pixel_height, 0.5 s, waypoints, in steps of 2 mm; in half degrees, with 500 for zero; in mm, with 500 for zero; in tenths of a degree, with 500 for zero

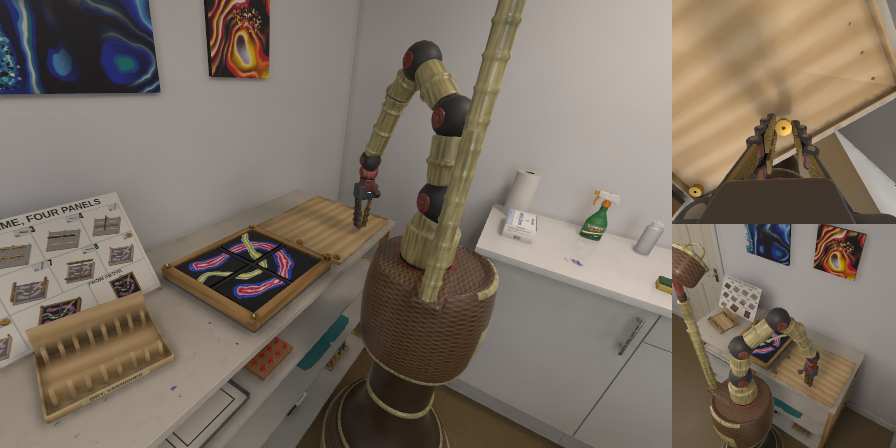R 170 599 1240, 0 100 1, 88 -1 48, 24. Base. Camera 1515, 5 45 89, 99 -10 0

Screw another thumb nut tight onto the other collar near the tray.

R347214476499447500491 B500500500
